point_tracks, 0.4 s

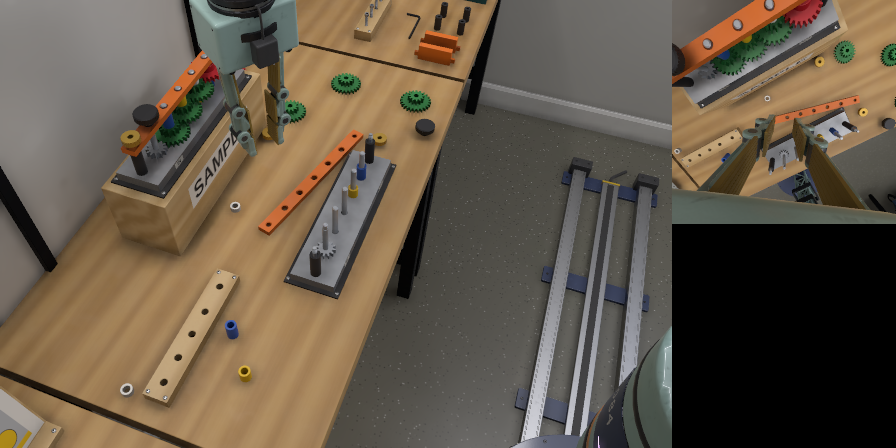R -118 -144 1008, 1 62 78, 84 -43 33, 36. Camera 878, 0 -62 -78
0: (251.7, 71.2, 0.914)
1: (244.8, 139.2, 0.998)
2: (275.9, 125.6, 1.017)

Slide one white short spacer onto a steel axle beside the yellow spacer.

0: (216.8, 106.8, 0.960)
1: (215.7, 172.2, 1.039)
2: (238.4, 152.5, 1.068)
